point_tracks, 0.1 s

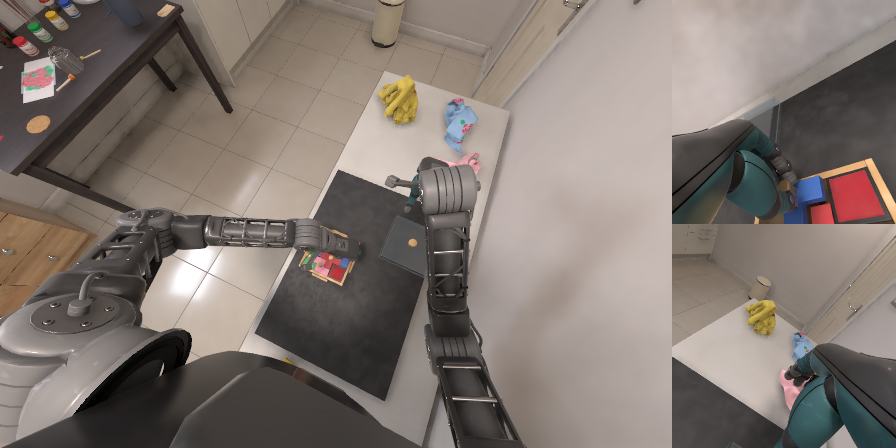R 201 -89 569, 0 31 95, 41 -87 28, 96, tips 15 -12 123, 21 106 124, 4 106 125, -13 107 122. L 37 109 766, 6 29 96, -99 -8 9, 6, tips 15 -36 125, 24 -58 126, 6 -57 126, -10 -42 59. Camera 824, 0 -31 -95
0: (434.2, 160.8, 0.455)
1: (406.9, 207.2, 0.552)
2: (421.2, 169.6, 0.585)
3: (0.015, -0.012, 0.123)
4: (0.021, 0.106, 0.124)
5: (0.004, 0.106, 0.125)
6: (-0.013, 0.107, 0.122)
10: (345.3, 248.7, 0.651)
11: (342.0, 254.6, 0.767)
12: (349.7, 255.3, 0.764)
13: (0.015, -0.036, 0.125)
14: (0.024, -0.058, 0.126)
15: (0.006, -0.057, 0.126)
16: (-0.010, -0.042, 0.059)

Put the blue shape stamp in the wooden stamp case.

0: (434.2, 160.7, 0.455)
1: (406.9, 207.2, 0.552)
2: (421.2, 169.6, 0.585)
10: (345.7, 249.1, 0.652)
11: (343.2, 255.0, 0.767)
12: (349.0, 255.5, 0.765)
13: (0.014, -0.042, 0.123)
14: (0.023, -0.054, 0.125)
15: (0.006, -0.055, 0.124)
